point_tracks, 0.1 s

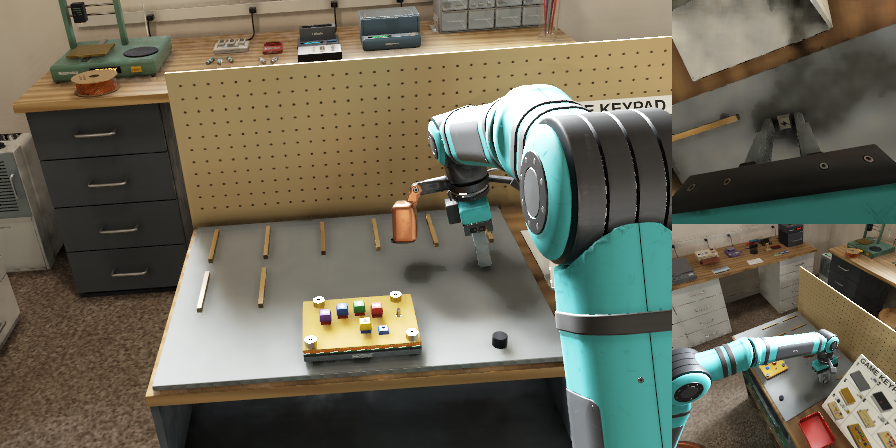R 254 51 1210, 26 85 45, -6 49 -87, 29. Base. Camera 1412, -6 -87 -49
0: (469.6, 192.2, 1.155)
1: (480.2, 245.3, 1.231)
2: (483.6, 260.0, 1.188)
base: (0.000, 0.000, 0.000)

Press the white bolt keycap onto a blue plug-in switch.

0: (469.5, 193.1, 1.156)
1: (480.1, 246.0, 1.232)
2: (483.5, 260.9, 1.189)
